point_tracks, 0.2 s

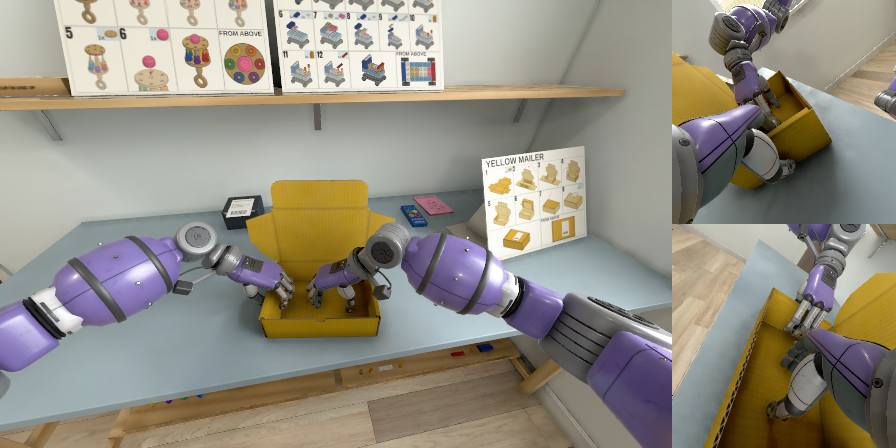R -10 191 529, 0 81 58, -98 -13 18, 58, tips 14 8 124, 20 80 125, 4 82 125, -13 83 121. L -144 187 526, 14 81 58, -99 13 6, 15, tips 17 -34 123, 21 -64 124, 4 -65 124, -12 -65 121. Base. Head -6 35. Camera 479, 0 -82 -58
0: (330.2, 268.6, 0.459)
1: (347.1, 307.1, 0.522)
2: (315.0, 300.7, 0.536)
3: (0.014, 0.008, 0.124)
4: (0.020, 0.080, 0.125)
5: (0.004, 0.082, 0.125)
6: (-0.013, 0.083, 0.121)
10: (256.2, 267.5, 0.457)
11: (266.2, 303.5, 0.527)
12: (280.9, 302.0, 0.525)
13: (0.017, -0.034, 0.123)
14: (0.021, -0.064, 0.124)
15: (0.004, -0.065, 0.124)
16: (-0.012, -0.065, 0.121)
base: (0.000, 0.000, 0.000)
head: (-0.098, 0.619)

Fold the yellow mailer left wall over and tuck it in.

0: (329.9, 272.9, 0.466)
1: (347.3, 310.6, 0.527)
2: (315.8, 304.7, 0.542)
3: (0.015, 0.012, 0.125)
4: (0.021, 0.084, 0.126)
5: (0.004, 0.082, 0.126)
10: (255.5, 266.7, 0.459)
11: (268.7, 302.5, 0.529)
12: (277.1, 301.6, 0.527)
13: (0.021, -0.063, 0.110)
14: (0.020, -0.047, 0.119)
15: (0.004, -0.056, 0.122)
16: (-0.012, -0.061, 0.120)
